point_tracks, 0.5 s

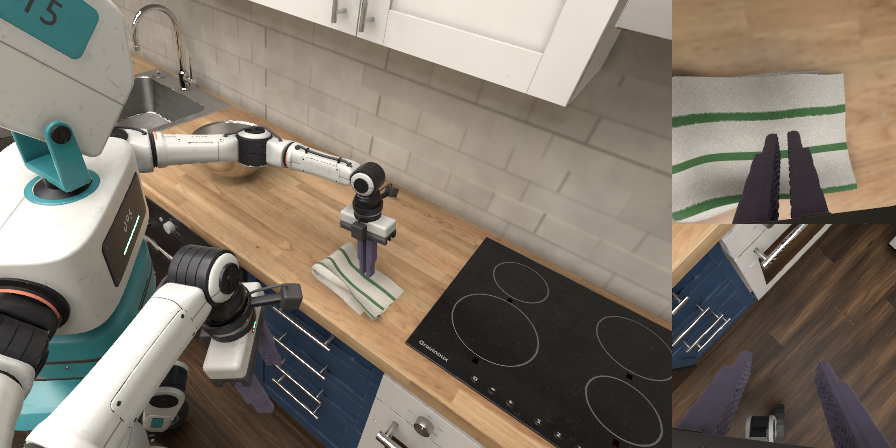R -105 244 623, 16 73 67, -5 68 -73, 64. L 79 116 1019, 4 83 56, 78 33 -53, 9. Camera 795, 11 -76 -64
0: (242.8, 339.1, 0.543)
1: (271.8, 355.4, 0.653)
2: (262.5, 407.9, 0.592)
10: (366.5, 230.1, 0.952)
11: (370.8, 270.9, 1.012)
12: (361.4, 266.5, 1.027)

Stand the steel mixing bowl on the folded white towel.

0: (242.7, 338.7, 0.542)
1: (271.8, 355.2, 0.653)
2: (262.5, 407.7, 0.592)
10: (344.1, 228.8, 0.981)
11: (344.0, 266.2, 1.050)
12: (338.1, 262.6, 1.059)
